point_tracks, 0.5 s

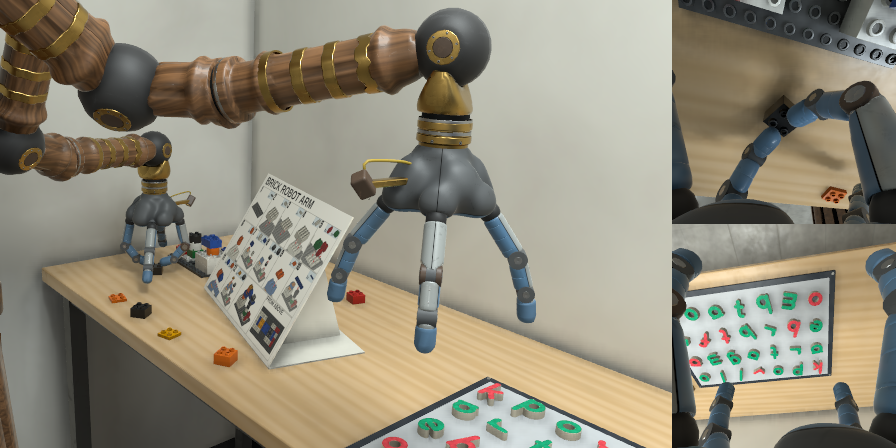R 109 87 773, -5 97 25, 17 -24 96, 195, tips 0 -110 179, 109 0 179, 0 109 179, -109 0 179. L -435 99 1605, -5 97 25, 99 2 14, 17, tips 0 18 164, 142 0 161, 0 -19 163, -146 0 158. Base. Camera 540, 5 -97 -25
0: (437.4, 196.9, 0.743)
1: (424.5, 334.4, 0.670)
2: (431.6, 269.2, 0.876)
3: (0.000, -0.110, 0.179)
4: (0.109, 0.000, 0.179)
5: (0.000, 0.109, 0.179)
6: (-0.109, 0.000, 0.179)
10: (154.1, 215.7, 1.575)
11: (162.9, 263.9, 1.608)
12: (147.0, 263.7, 1.602)
13: (0.000, 0.018, 0.164)
14: (0.142, 0.000, 0.161)
15: (0.000, -0.019, 0.163)
16: (-0.146, 0.000, 0.158)
base: (0.000, 0.000, 0.000)

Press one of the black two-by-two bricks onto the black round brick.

0: (437.5, 196.9, 0.743)
1: (424.6, 334.4, 0.670)
2: (431.7, 269.2, 0.876)
10: (155.4, 209.6, 1.575)
11: (161.0, 257.9, 1.606)
12: (151.5, 257.7, 1.604)
13: (0.000, 0.016, 0.161)
14: (0.141, 0.000, 0.162)
15: (0.000, -0.016, 0.161)
16: (-0.141, 0.000, 0.162)
